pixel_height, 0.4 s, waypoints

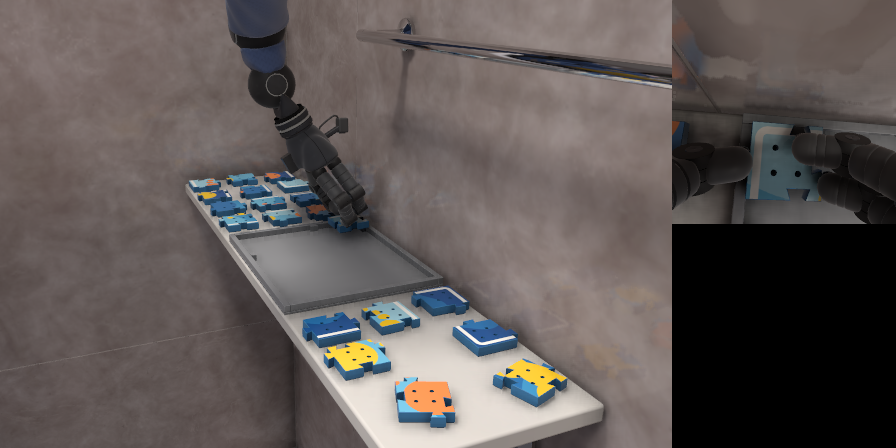R 20 372 1115, 47 88 7, 38 -13 -92, 35, tips 0 -33 160, 15 14 157, -15 35 161. Base. Camera 403, 0 33 94, 100 0 0

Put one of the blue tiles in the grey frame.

R347216029500500500485t500507497i500500500m500488495 B499500500
